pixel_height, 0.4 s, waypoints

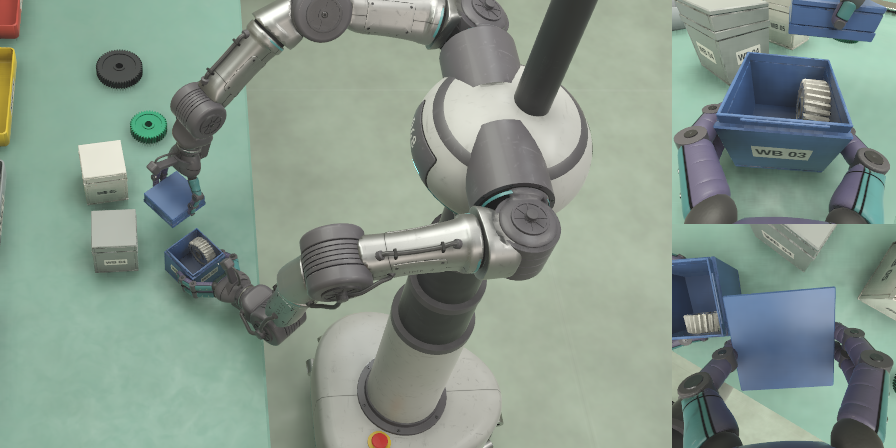R -91 1331 935, -18 97 -19, -72 0 69, 60, tips 0 -36 96, 8 35 97, -8 35 97. L -46 1383 844, -69 31 65, 69 0 73, 60, tips 0 36 96, 8 -36 97, -8 -36 97. Camera 1415, 10 82 56, 99 -12 0

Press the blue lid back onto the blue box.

R193231094500500500485t500534492i500471495m500471495 L200264032500500500485t500463491i500531494m500531494
